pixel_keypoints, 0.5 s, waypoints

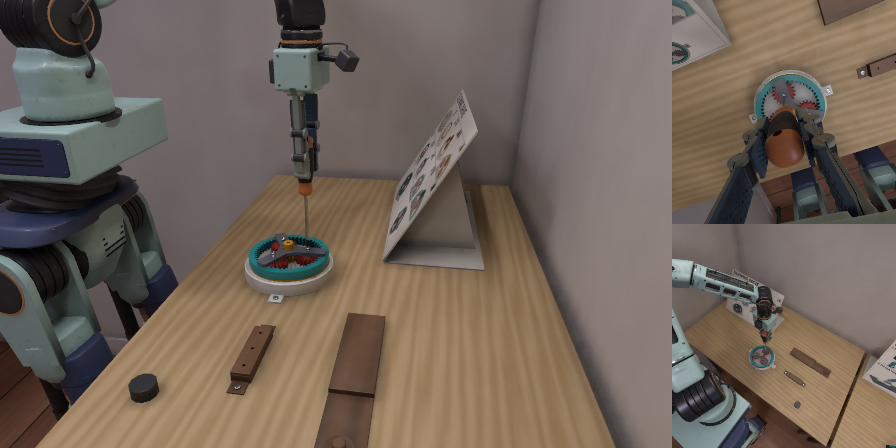R -50 -105 819, 1 91 42, -28 40 -87, 31. Base. Camera 466, -1 -91 -42

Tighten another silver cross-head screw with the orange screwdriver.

R467296505462400493478408516 B500500500
